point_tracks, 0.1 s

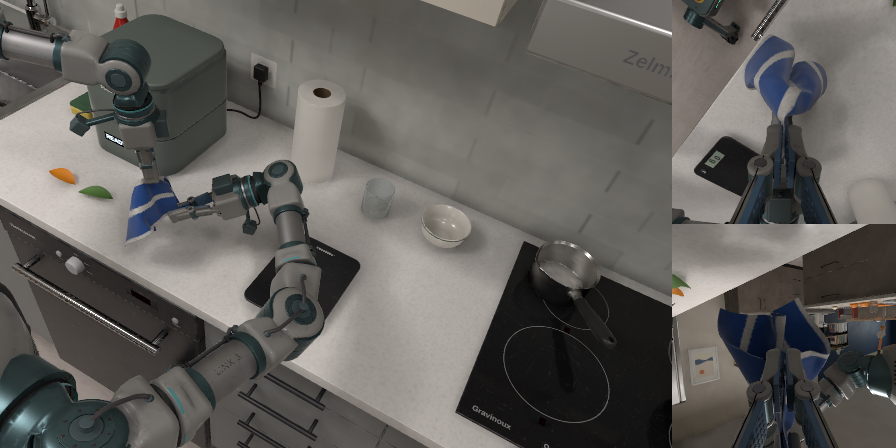R -312 -22 1094, -96 28 3, 19 71 -67, 2. L -336 -91 1015, -6 68 73, -18 -72 67, 2. Base. Camera 931, 14 -69 -71
0: (234.2, 194.9, 1.091)
1: (175.8, 208.2, 1.102)
2: (175.7, 215.9, 1.087)
10: (136.7, 118.8, 0.927)
11: (150.3, 168.9, 1.022)
12: (149.9, 176.9, 1.007)
base: (0.000, 0.000, 0.000)

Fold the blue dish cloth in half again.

0: (234.2, 194.8, 1.091)
1: (175.8, 208.4, 1.101)
2: (175.7, 215.7, 1.087)
10: (136.8, 118.7, 0.927)
11: (150.3, 169.2, 1.021)
12: (149.9, 176.5, 1.008)
